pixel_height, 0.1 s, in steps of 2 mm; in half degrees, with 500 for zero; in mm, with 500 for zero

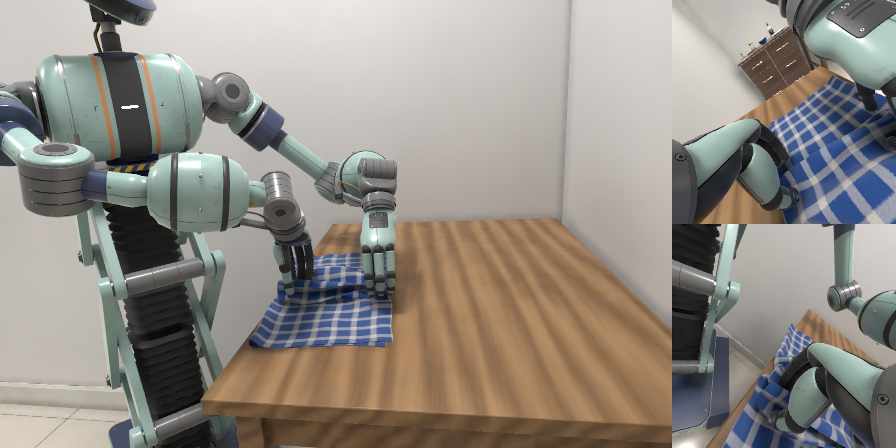R -109 330 839, 0 100 0, 9 0 100, 39, tips 15 20 125, 21 74 126, 4 74 125, -13 74 122. L 47 331 813, -1 100 1, 8 -1 100, 40, tips 15 -19 124, 21 -74 125, 4 -74 125, -12 -74 122. Camera 1117, -2 25 97, 100 8 0

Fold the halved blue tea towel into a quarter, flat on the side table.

R292283394500500500499t500500500i500500500r500500500 L374283393500500500499t500500500i500500500m500499500r500500500
